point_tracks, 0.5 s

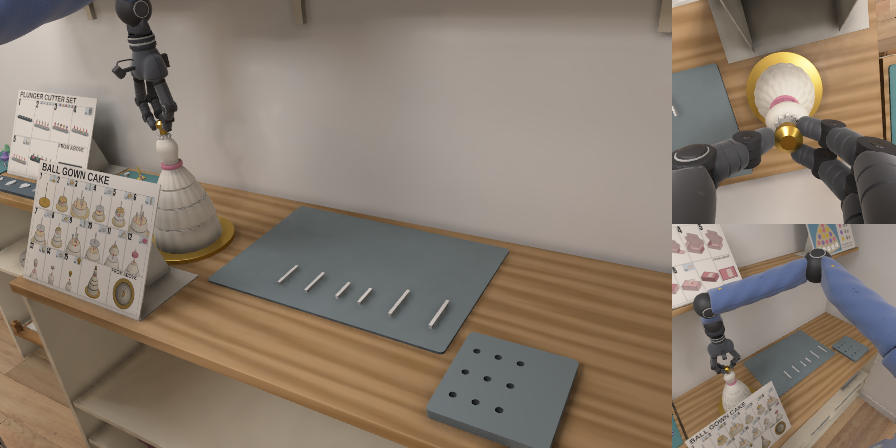R -418 -246 1456, 10 86 50, -67 -31 67, 17, tips 0 -19 174, 15 22 177, -15 18 177. Base. Camera 788, -10 -87 -49
0: (149.1, 71.6, 1.396)
1: (165.2, 122.3, 1.444)
2: (157.9, 119.3, 1.469)
3: (0.000, -0.019, 0.174)
4: (0.015, 0.022, 0.177)
5: (-0.015, 0.018, 0.177)
base: (0.000, 0.000, 0.000)

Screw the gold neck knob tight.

0: (146.2, 72.0, 1.394)
1: (156.7, 123.1, 1.443)
2: (160.7, 119.7, 1.462)
3: (0.000, 0.006, 0.162)
4: (0.015, 0.000, 0.169)
5: (-0.015, 0.000, 0.169)
